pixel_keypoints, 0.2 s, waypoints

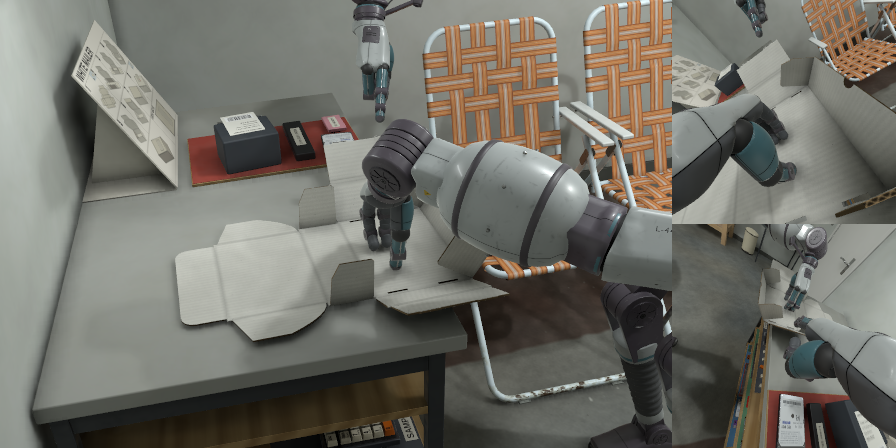R 87 -247 1492, 5 84 54, -15 54 -83, 0, tips 36 102 108, 38 177 120, 7 50 80. L 88 41 1204, 6 86 51, 28 47 -84, 46, tips 22 -26 153, 29 -92 154, 6 -93 154. Base. Camera 1470, -6 -86 -50

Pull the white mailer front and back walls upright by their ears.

R533214455534287472534295474t500500500i500500500m500500500 L551448503559558500545527504t500502500i500499500m500500500 B500500500
